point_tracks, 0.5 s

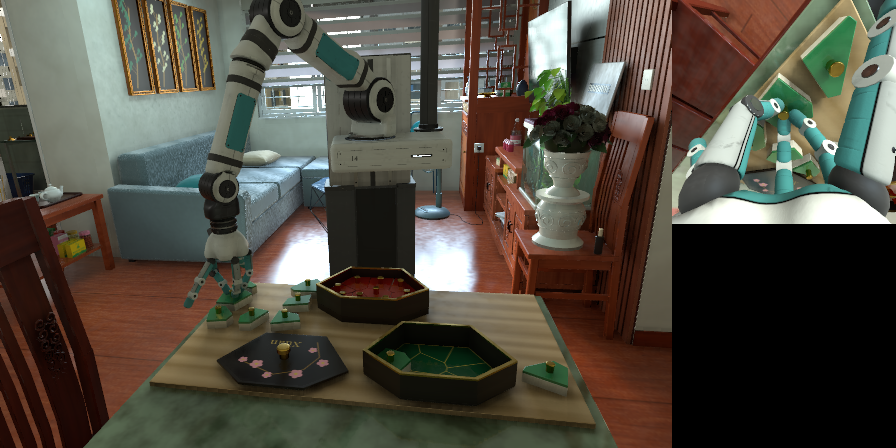R -248 156 1066, 5 95 31, 93 7 -35, 11, tips 0 -13 147, 113 -37 129, 8 11 147, -8 11 148, -113 -37 129. Base. Camera 514, -5 -95 -31
0: (225.1, 241.3, 1.029)
1: (225.7, 287.6, 1.072)
2: (236.9, 289.1, 1.061)
3: (0.000, -0.013, 0.147)
4: (0.113, -0.037, 0.129)
5: (0.008, 0.011, 0.147)
6: (-0.008, 0.011, 0.148)
7: (-0.113, -0.037, 0.129)
base: (0.000, 0.000, 0.000)

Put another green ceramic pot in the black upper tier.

0: (224.2, 236.4, 1.025)
1: (226.8, 283.3, 1.066)
2: (234.0, 284.3, 1.059)
3: (0.000, -0.010, 0.145)
4: (0.108, -0.035, 0.134)
5: (0.006, 0.009, 0.145)
6: (-0.006, 0.008, 0.145)
7: (-0.104, -0.033, 0.137)
